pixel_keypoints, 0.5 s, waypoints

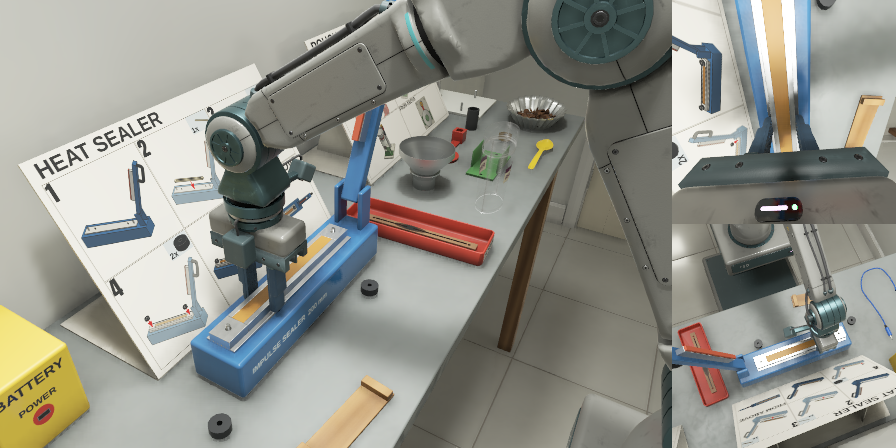R -93 91 702, 0 83 55, 86 29 -43, 31. Camera 544, 0 -83 -55

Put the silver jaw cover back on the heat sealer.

R420489502408592506448618497
